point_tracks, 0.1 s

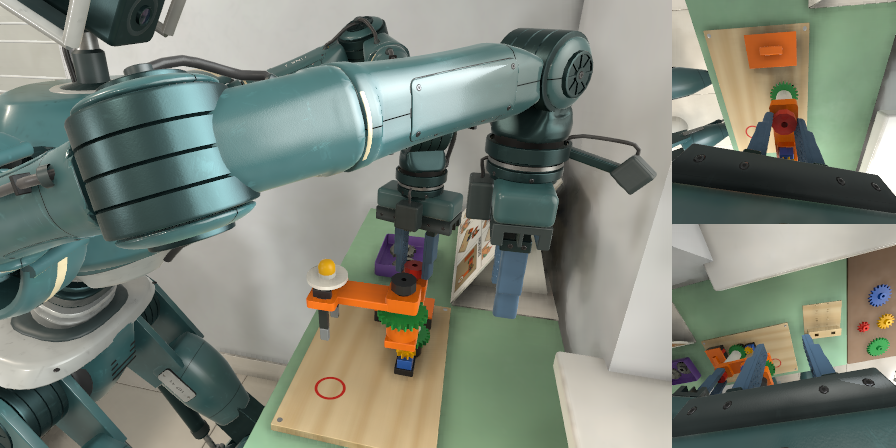R 167 64 481, 1 91 42, -26 41 -87, 50. L 117 63 721, 0 91 42, 85 22 -48, 31. Base. Camera 1253, 0 -91 -42
0: (521.9, 172.2, 0.430)
1: (501.9, 269.5, 0.512)
2: (504.9, 306.8, 0.450)
10: (419.0, 189.7, 0.670)
11: (429.3, 269.7, 0.708)
12: (397.8, 260.8, 0.733)
base: (0.000, 0.000, 0.000)

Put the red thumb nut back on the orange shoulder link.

0: (522.3, 172.3, 0.430)
1: (502.1, 269.6, 0.512)
2: (505.1, 306.9, 0.450)
10: (419.8, 191.1, 0.671)
11: (423.2, 272.5, 0.705)
12: (405.0, 260.4, 0.738)
